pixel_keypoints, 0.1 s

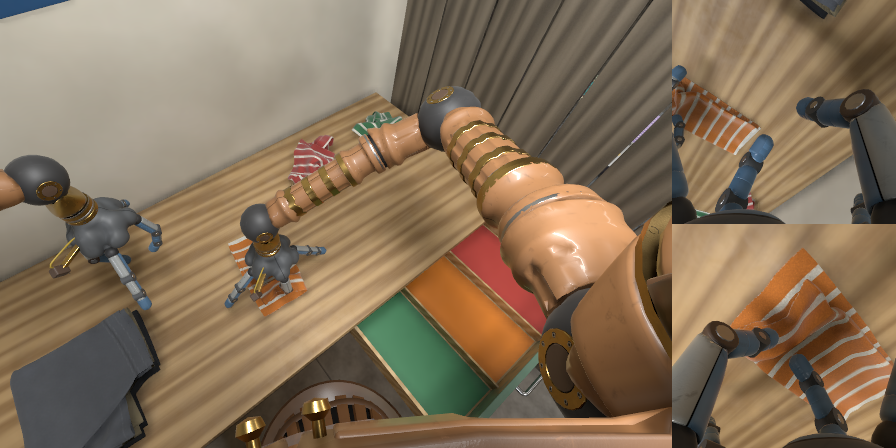R -160 151 926, -1 54 84, -55 -70 45, 24, tips 0 -22 179, 146 0 158, 0 22 179, -144 0 159. L -470 68 784, 6 49 87, -89 42 -18, 44, tips 0 32 179, 146 0 157, 0 -31 179, -146 0 157. Base. Head -15 57. Camera 1737, 0 -54 -84

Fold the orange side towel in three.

R436550497447590495439569500t500500500i500500500m500500500r498500498 L269505500288551500317531501t500500500i500500500m500500500r500500500 B500500500
